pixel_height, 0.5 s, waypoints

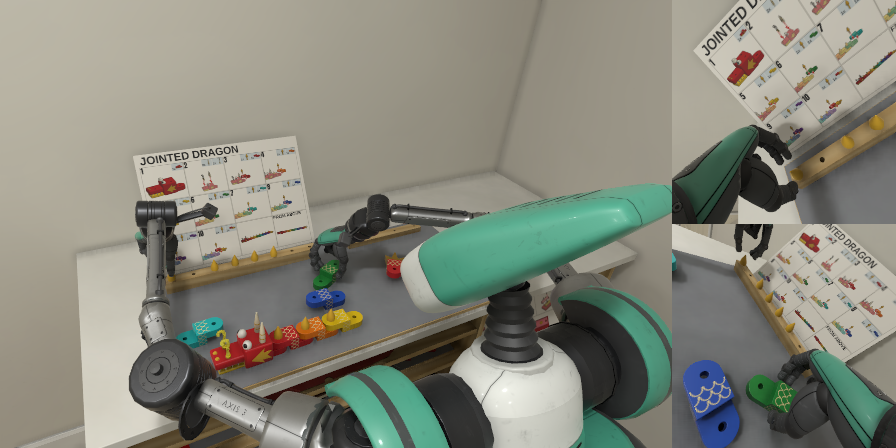R 21 682 884, -2 100 0, -83 -1 56, 44, tips 15 17 124, 24 76 125, 6 75 125, -10 40 66, -22 39 59. L -342 643 822, 0 100 -1, 46 -1 -89, 31, tips 15 -24 124, 24 -69 125, 7 -69 125, -10 -40 66, -21 -39 60. Base. Camera 726, 3 53 85, 100 -6 0

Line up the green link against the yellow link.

R328270040500500500490t500502500i500492500m500498500r500500500l500501500 L168264084500500500501t500501500i500499500m500500500r500500500l501500500 B500500500
